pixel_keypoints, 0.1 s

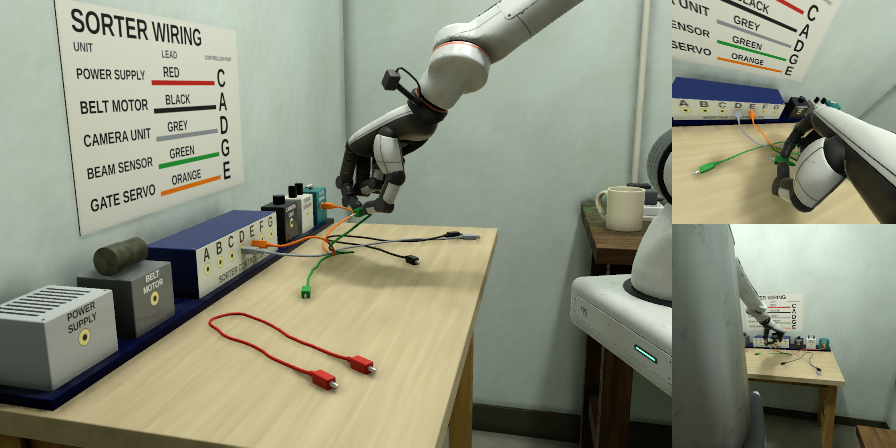R 45 -15 1054, -17 98 9, -58 -17 79, 0, tips 24 51 154, 27 79 157, 9 64 89, -14 61 79, -31 60 72. Base. Camera 303, -3 -98 -20

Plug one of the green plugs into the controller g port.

R537382516522488518517484519t505520490i504480488m500500500r500500500l501500500 B500500500
